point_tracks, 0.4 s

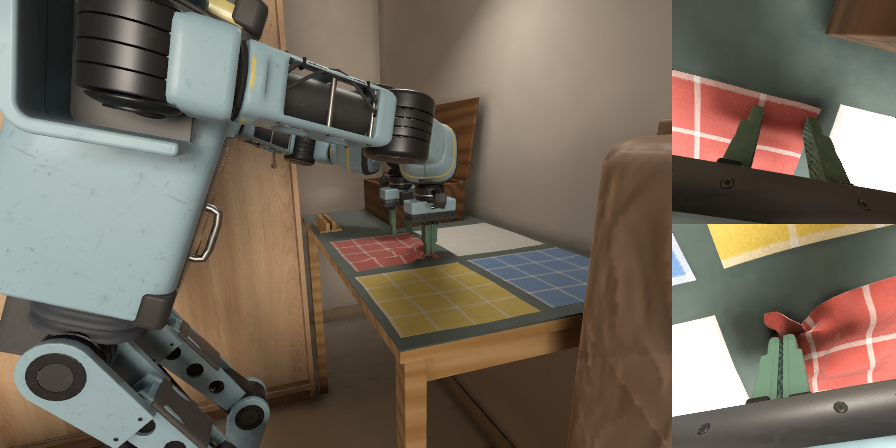R 225 59 855, 6 97 24, -97 11 -21, 2. L 188 14 1017, 6 97 24, 97 -11 22, 39. Base. Camera 1073, -6 -97 -24
0: (428.6, 198.6, 0.826)
1: (432.3, 246.9, 0.857)
2: (424.1, 248.1, 0.852)
10: (399.9, 186.5, 0.988)
11: (409.8, 226.7, 1.024)
12: (390.8, 229.1, 1.011)
base: (0.000, 0.000, 0.000)

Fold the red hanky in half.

0: (429.0, 198.5, 0.826)
1: (433.1, 246.8, 0.858)
2: (424.0, 248.0, 0.853)
10: (400.9, 186.7, 0.989)
11: (411.0, 226.9, 1.025)
12: (391.6, 229.3, 1.012)
